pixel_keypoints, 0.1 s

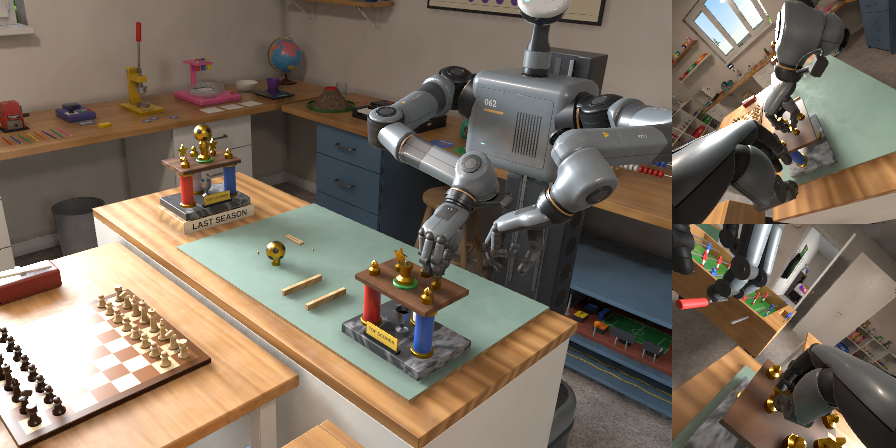R 211 95 1279, -11 94 32, -69 16 -71, 0, tips 17 41 122, 24 58 124, 6 56 123, -14 43 57. L 325 74 1150, -2 92 40, 84 23 -49, 22, tips 17 -28 123, 25 -66 125, 6 -66 124, -13 -40 67. Base. Camera 799, 2 -91 -40

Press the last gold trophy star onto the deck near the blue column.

R610493504603574504597577504t504524489i499486494m500487494r500500500 L683469499686565498661555501t500500500i500500500m500501500r500500500 B500500500
